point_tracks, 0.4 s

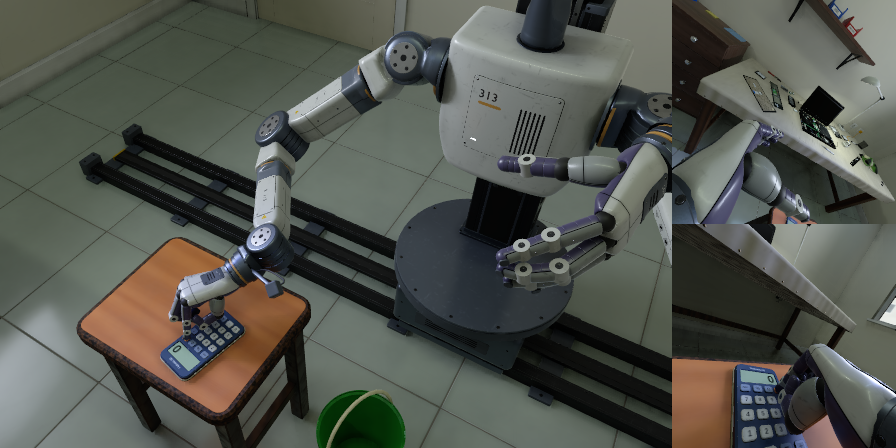R -277 203 1046, -38 86 34, -82 -15 -54, 0, tips 21 44 80, 17 47 124, 6 44 74, -10 40 66, -22 38 59. L 163 -14 525, -94 6 35, 18 -79 59, 96, tips 15 12 123, 21 -106 124, 4 -106 125, -13 -107 122, -28 -104 102. Camera 1362, 0 -70 -72
0: (206.2, 278.9, 1.005)
1: (191.6, 332.4, 1.051)
2: (181.2, 331.9, 1.040)
3: (0.021, 0.044, 0.080)
4: (0.017, 0.047, 0.124)
5: (0.006, 0.044, 0.074)
6: (-0.010, 0.040, 0.066)
7: (-0.022, 0.038, 0.059)
10: (655.3, 199.1, 0.483)
11: (509.1, 163.4, 0.559)
12: (510.3, 259.3, 0.490)
13: (0.015, 0.012, 0.123)
14: (0.021, -0.106, 0.124)
15: (0.004, -0.106, 0.125)
16: (-0.013, -0.107, 0.122)
17: (-0.028, -0.104, 0.102)

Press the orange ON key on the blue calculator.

0: (205.4, 276.6, 1.000)
1: (191.0, 330.4, 1.047)
2: (180.5, 329.8, 1.036)
3: (0.021, 0.045, 0.081)
4: (0.016, 0.050, 0.125)
5: (0.006, 0.043, 0.075)
10: (654.8, 199.5, 0.483)
11: (508.7, 163.7, 0.559)
12: (509.8, 259.7, 0.490)
